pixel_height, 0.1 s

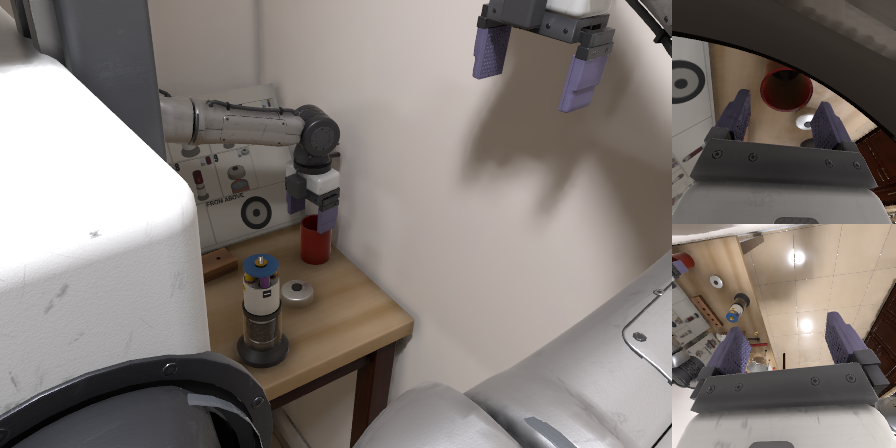R 202 184 555, 0 100 0, 61 0 -79, 94. L -18 589 925, 0 100 -1, 69 0 -73, 75. Base. Camera 692, 3 55 84, 100 -5 0

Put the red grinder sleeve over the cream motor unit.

R529079508 L310214101501500500500 B500500500
